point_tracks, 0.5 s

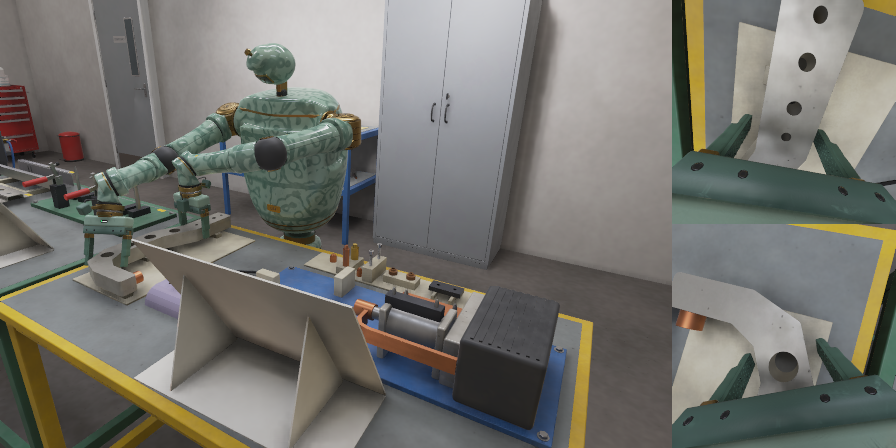R -610 101 1143, -4 100 -6, -100 -3 5, 86. L -445 22 1358, -2 93 36, 86 20 -48, 86. Base. Camera 545, 2 -93 -36
0: (108.7, 215.9, 1.150)
1: (125.0, 261.6, 1.140)
2: (86.2, 260.1, 1.145)
10: (190.1, 193.7, 1.315)
11: (206.1, 233.6, 1.333)
12: (182.6, 226.7, 1.384)
base: (0.000, 0.000, 0.000)

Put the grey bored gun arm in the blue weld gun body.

0: (109.2, 218.2, 1.151)
1: (125.4, 263.9, 1.141)
2: (86.6, 262.4, 1.145)
10: (190.6, 195.6, 1.317)
11: (206.5, 235.4, 1.335)
12: (183.0, 228.4, 1.386)
